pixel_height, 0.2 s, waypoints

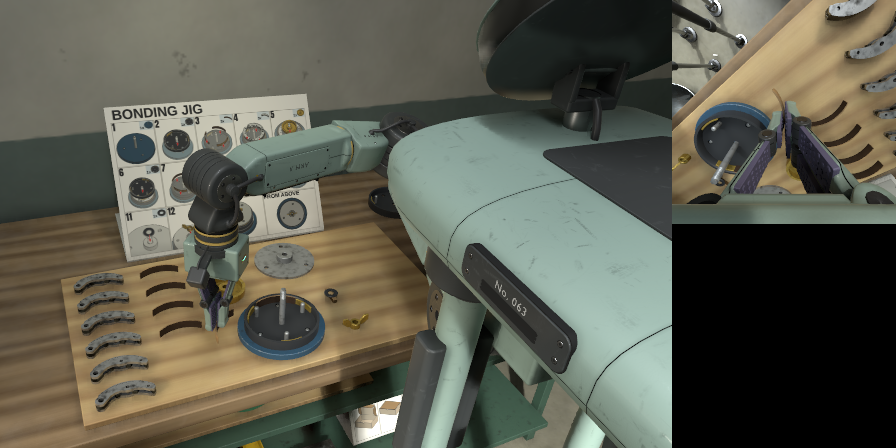R -134 646 754, 0 100 0, -98 0 21, 2. Base. Camera 726, 4 52 85, 100 -8 0

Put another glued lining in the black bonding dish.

R226314080500465500499 B500500500
